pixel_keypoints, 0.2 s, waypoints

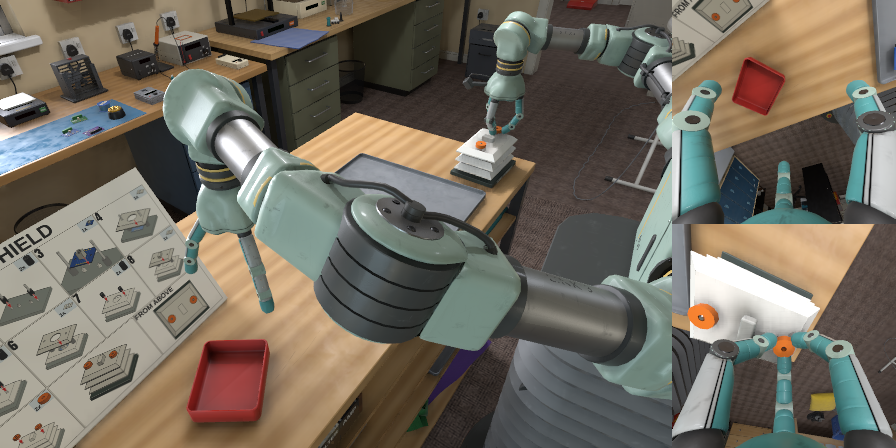R 426 -255 1162, 5 78 63, 73 -46 51, 20, tips 0 -18 146, 15 9 146, -15 9 147. L -128 60 632, 5 78 62, 54 -55 64, 142, tips 0 82 147, 71 -41 147, -71 -41 147. Base. Camera 655, -5 -78 -62

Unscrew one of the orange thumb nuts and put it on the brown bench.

R668287498660357499659350498t500507497i490493495m510493495 L394458499 B500500500
